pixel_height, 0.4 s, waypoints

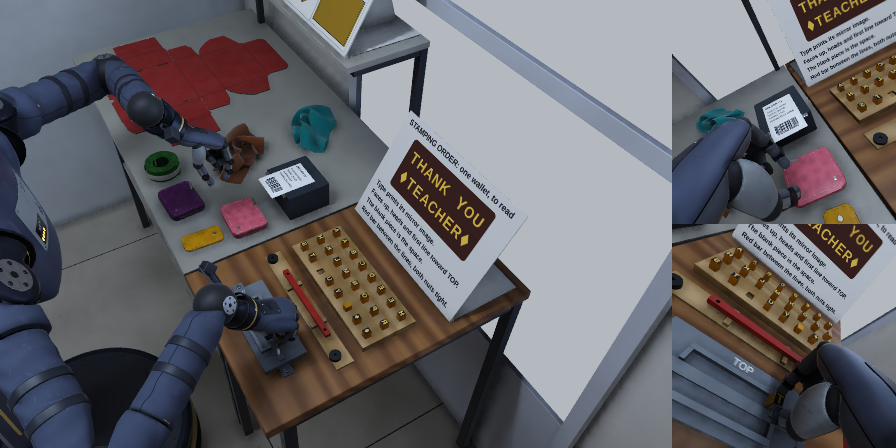R -113 1020 656, 2 100 2, 88 -3 48, 3, tips 15 33 124, 16 58 125, 6 44 63, -10 42 56, -22 42 51. L -264 919 1000, 12 97 -21, -87 0 -50, 11, tips 15 -28 124, 15 -65 125, 6 -44 74, -10 -40 66, -22 -39 59. Camera 1061, 0 73 68, 100 0 0

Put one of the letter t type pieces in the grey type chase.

R278333038500500500497t500501500i500499500m500500501r500500500l501500500 L217176143500500500501t500500500i500499500m500500500r500500500l500500500
